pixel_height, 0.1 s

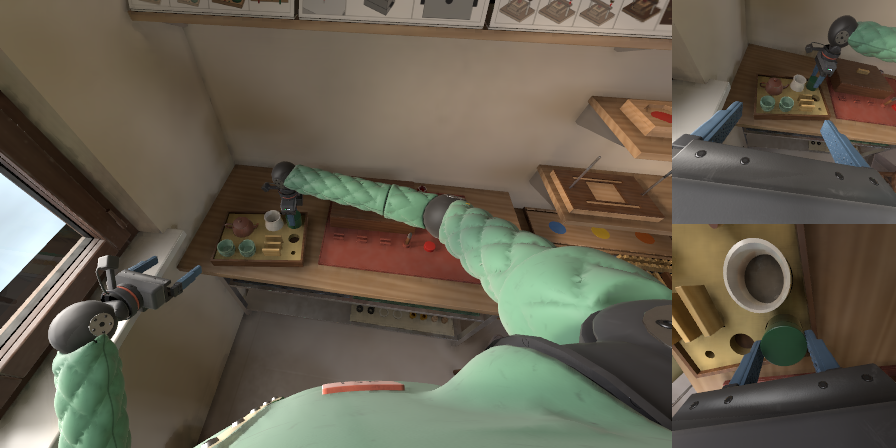R -162 796 651, -1 100 1, 2 -1 100, 57. L -393 583 318, 19 50 84, 98 0 -22, 110. Base. Head -13 52. Camera 869, 0 79 61, 100 0 0

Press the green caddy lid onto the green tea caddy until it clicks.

R292215073500500500515 L173265286 B500500500 E501500
